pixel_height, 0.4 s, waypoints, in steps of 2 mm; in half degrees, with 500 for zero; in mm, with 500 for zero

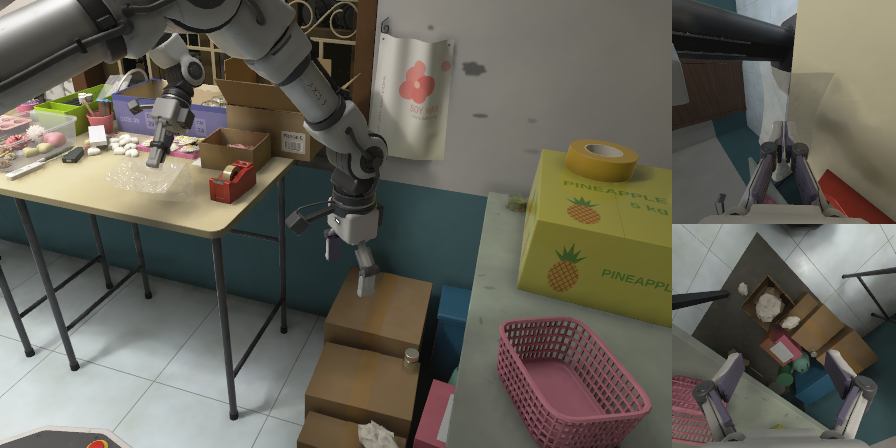R 40 468 635, 0 100 0, -47 0 88, 96. L -366 413 940, -18 69 -70, 17 72 67, 2. Camera 1253, 2 50 86, 100 -4 0

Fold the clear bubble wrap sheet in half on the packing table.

R348274392500500500500 L165175398518500495498
